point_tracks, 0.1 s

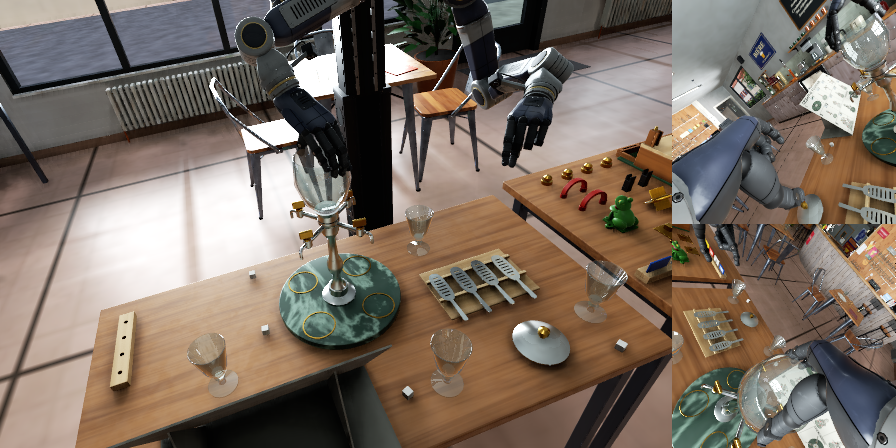R -26 -126 783, 11 79 61, 74 35 -58, 96, tips 15 -14 122, 21 108 123, 4 106 125, -12 102 122, -28 101 104. L 355 -130 826, -18 96 21, 52 -8 85, 48, tips 15 -4 124, 15 -89 125, 6 -43 74, -10 -40 66, -21 -39 59. Base. Camera 765, -10 -79 -61
0: (312.7, 97.3, 0.710)
1: (300.6, 150.5, 0.816)
2: (343.9, 165.6, 0.749)
3: (0.015, -0.014, 0.122)
4: (0.021, 0.108, 0.123)
5: (0.004, 0.106, 0.125)
6: (-0.012, 0.102, 0.122)
7: (-0.028, 0.101, 0.104)
10: (524.8, 99.1, 0.802)
11: (510.9, 160.0, 0.855)
12: (505.9, 158.4, 0.797)
13: (0.015, -0.004, 0.124)
14: (0.015, -0.089, 0.125)
15: (0.006, -0.043, 0.074)
16: (-0.010, -0.040, 0.066)
17: (-0.021, -0.039, 0.059)
base: (0.000, 0.000, 0.000)

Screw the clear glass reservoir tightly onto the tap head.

0: (313.5, 98.8, 0.710)
1: (305.7, 150.2, 0.820)
2: (339.8, 168.8, 0.747)
3: (0.016, -0.003, 0.126)
4: (0.020, 0.104, 0.124)
5: (0.004, 0.105, 0.126)
7: (-0.028, 0.102, 0.103)
10: (524.8, 99.3, 0.802)
11: (510.9, 160.2, 0.855)
12: (505.9, 158.6, 0.797)
17: (-0.021, -0.039, 0.060)
